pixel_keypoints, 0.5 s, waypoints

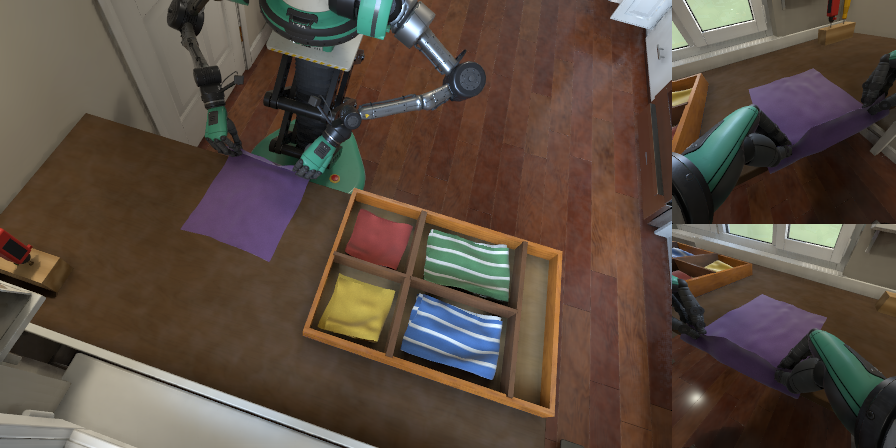R -291 -220 1224, 39 58 72, -19 81 -55, 0, tips 15 40 124, 17 51 125, 5 50 127, -13 47 121, -28 49 109. L -116 -166 1209, -53 29 80, 40 -75 53, 0, tips 13 -42 125, 17 -52 126, 3 -48 127, -13 -47 122, -28 -49 109. Base. Camera 1764, 7 -47 -88

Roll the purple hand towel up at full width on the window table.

R376354495403390500401398501t503522490i502485494m500491495r500500500l500500500 L478400496461416500458423502t504477490i502515494m501507496r500500500l500499500 B500500500
